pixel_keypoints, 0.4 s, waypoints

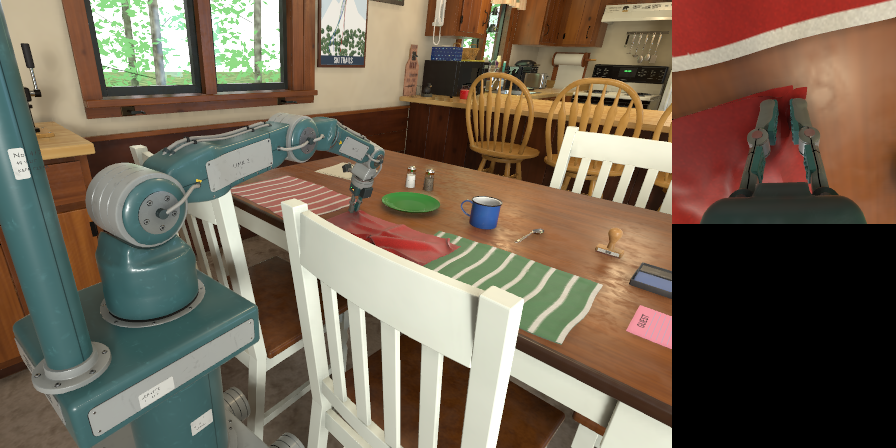R 59 -51 1288, -21 77 60, 82 -19 53, 10. Base. Camera 1232, 3 -92 -39

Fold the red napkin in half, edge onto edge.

R526429501514477502519475499 B500500500
